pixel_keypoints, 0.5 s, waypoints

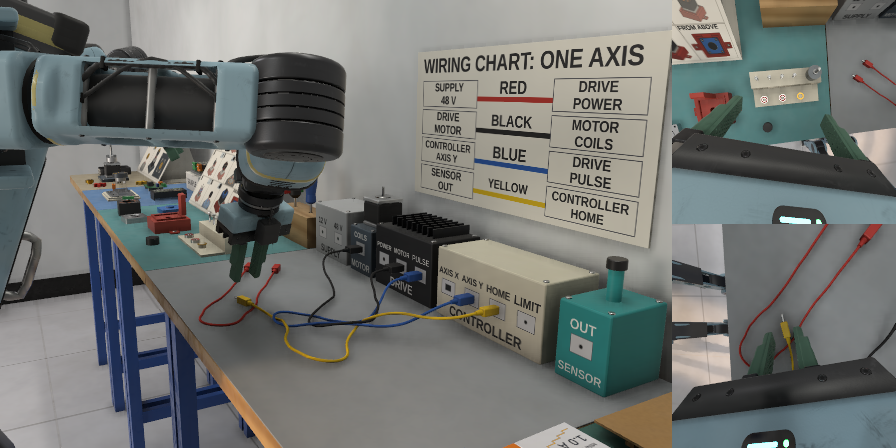R -148 77 999, -23 86 45, 74 -14 65, 27. L -357 -161 1362, 42 87 27, 18 22 -96, 110. Base. Camera 350, 0 -98 -22

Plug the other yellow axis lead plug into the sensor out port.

R422484503399583504420576501 L313317500 B500500500
